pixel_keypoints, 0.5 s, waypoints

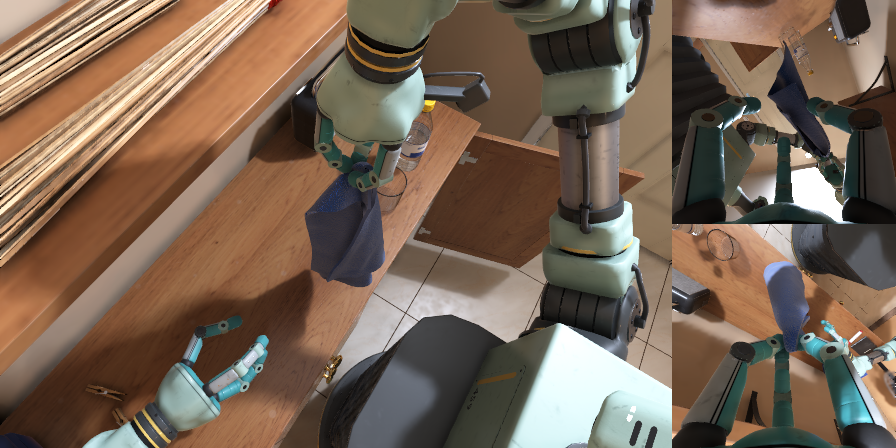R 21 -66 444, -10 43 90, -48 77 -42, 0, tips 0 -5 147, 7 11 146, -7 1 146. L -133 183 619, 67 -55 49, -72 -64 27, 60, tips 0 38 146, 33 -19 146, -33 -19 146. Camera 1615, 5 -43 -90

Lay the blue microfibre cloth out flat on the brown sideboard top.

R538292500532379523503446475t500533473i464473461m539480459 L348762500397644501432703499t500500500i500500500m500500500
